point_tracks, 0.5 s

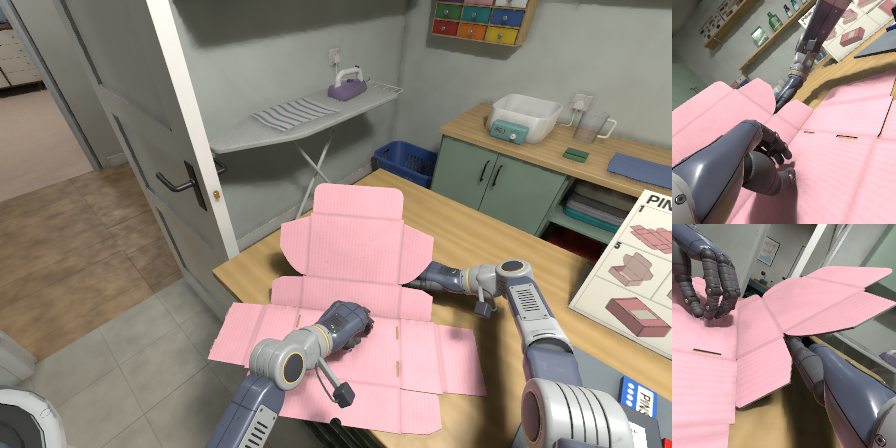R 189 182 785, -42 64 64, -75 -64 16, 28, tips 54 105 73, 27 143 96, 4 153 102, -17 145 98, -40 123 85. L 53 236 674, 30 49 82, -62 75 -22, 12, tips 15 -34 124, 21 -61 125, 4 -61 125, -12 -62 121, -27 -63 109. Base. Head 14 40. Camera 1489, 0 -76 -65
0: (441.4, 269.6, 0.708)
1: (418.5, 302.7, 0.781)
2: (403.2, 289.5, 0.788)
3: (0.054, 0.105, 0.073)
4: (0.027, 0.143, 0.096)
5: (0.004, 0.153, 0.102)
6: (-0.017, 0.145, 0.098)
7: (-0.040, 0.123, 0.085)
10: (344.4, 320.5, 0.576)
11: (355.1, 339.7, 0.671)
12: (364.1, 327.3, 0.678)
13: (0.015, -0.034, 0.124)
14: (0.021, -0.061, 0.125)
15: (0.004, -0.061, 0.125)
16: (-0.012, -0.062, 0.121)
17: (-0.027, -0.063, 0.109)
base: (0.000, 0.000, 0.000)
head: (0.244, 0.702)

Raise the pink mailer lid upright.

0: (437.0, 274.6, 0.691)
1: (414.3, 305.8, 0.770)
2: (397.0, 294.3, 0.769)
3: (0.062, 0.102, 0.073)
4: (0.026, 0.144, 0.096)
10: (344.8, 323.5, 0.581)
11: (352.8, 345.8, 0.674)
12: (366.4, 327.1, 0.685)
13: (0.016, -0.017, 0.127)
15: (0.004, -0.061, 0.126)
16: (-0.012, -0.061, 0.121)
17: (-0.027, -0.064, 0.109)
